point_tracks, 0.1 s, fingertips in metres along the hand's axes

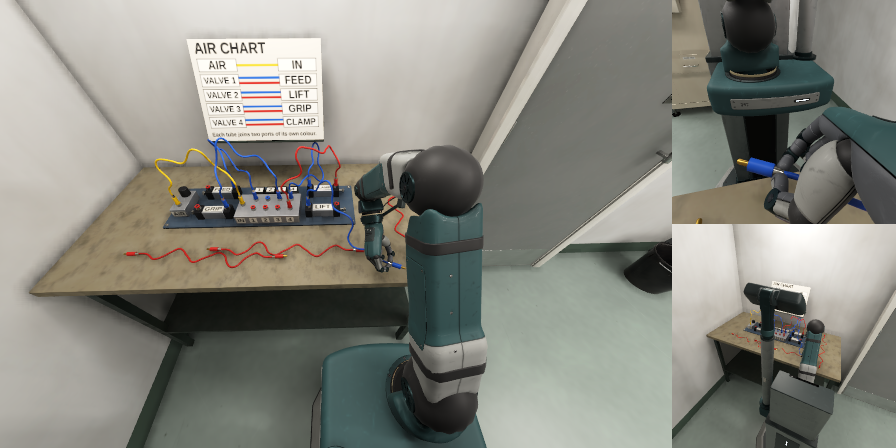R 157 126 660, 55 74 39, -51 67 -54, 0, tips 17 34 107, 19 51 108, 6 46 62. Base. Head 0 49. Camera 1473, 0 -66 -75
0: (368.5, 236.7, 0.612)
1: (389.6, 263.2, 0.665)
2: (387.1, 268.5, 0.654)
3 thumb: (0.017, 0.034, 0.107)
4 index: (0.019, 0.051, 0.108)
5 middle: (0.006, 0.046, 0.062)
base: (0.000, 0.000, 0.000)
head: (-0.007, 0.849)

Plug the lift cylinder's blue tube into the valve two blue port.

0: (366.3, 234.9, 0.606)
1: (388.0, 261.1, 0.661)
2: (385.3, 266.4, 0.650)
3 thumb: (0.019, 0.045, 0.100)
4 index: (0.022, 0.038, 0.099)
head: (-0.008, 0.849)
